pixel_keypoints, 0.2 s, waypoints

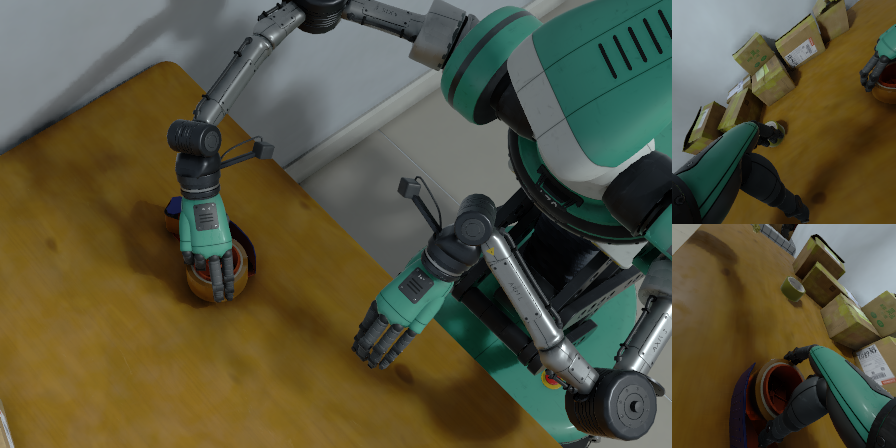R -187 61 1611, -7 52 85, 21 84 -50, 96, tips 15 -13 123, 23 107 124, 6 106 125, -10 40 61, -21 40 56. L 78 142 1442, -8 53 85, 74 -53 40, 96, tips 15 12 123, 21 -106 124, 4 -106 125, -13 -107 122, -28 -104 102. Camera 1459, 8 -53 -85

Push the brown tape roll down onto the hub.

R379494495377506496388600496t500501500i500499501m500500500r500501503l500500501 L564588500582613500523683500
